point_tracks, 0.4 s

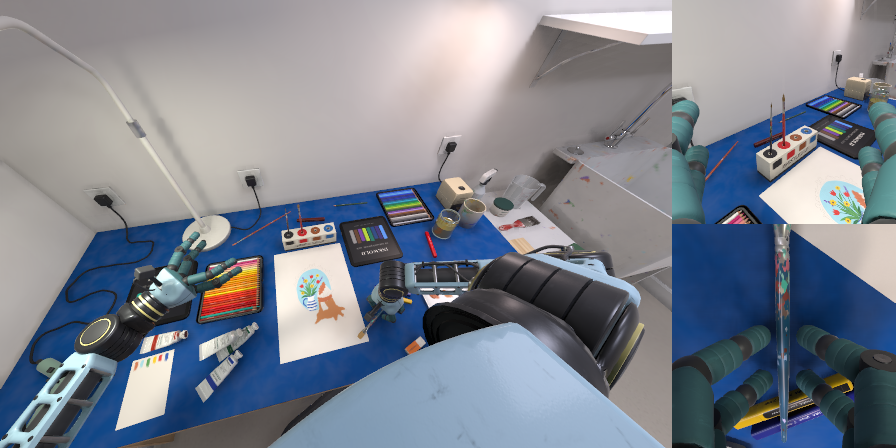R 149 262 702, 7 61 79, -70 -54 47, 17, tips 19 -17 131, 19 16 131, -19 17 131, -19 -17 131. L -285 70 529, 55 -62 55, 83 42 -36, 112, tips 19 66 131, 19 -66 131, -19 -66 131, -19 66 131. Base. Head -34 49. Camera 720, 0 -66 -75
0: (387.5, 293.3, 0.606)
1: (387.7, 311.3, 0.693)
2: (378.2, 302.8, 0.710)
3: (0.019, -0.017, 0.131)
4: (0.019, 0.016, 0.131)
5: (-0.019, 0.017, 0.131)
6: (-0.019, -0.017, 0.131)
10: (164.3, 293.5, 0.463)
11: (232.5, 266.5, 0.505)
12: (196.8, 240.3, 0.553)
13: (0.019, 0.066, 0.131)
14: (0.019, -0.066, 0.131)
15: (-0.019, -0.066, 0.131)
16: (-0.019, 0.066, 0.131)
base: (0.000, 0.000, 0.000)
head: (-0.599, 0.852)

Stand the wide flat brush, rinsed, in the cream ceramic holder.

0: (387.3, 293.5, 0.607)
1: (386.1, 310.2, 0.697)
2: (379.5, 304.4, 0.709)
3: (0.019, -0.011, 0.131)
4: (0.019, 0.011, 0.131)
5: (-0.019, 0.012, 0.131)
6: (-0.019, -0.012, 0.131)
10: (164.3, 293.5, 0.463)
11: (232.6, 266.5, 0.505)
12: (196.8, 240.3, 0.553)
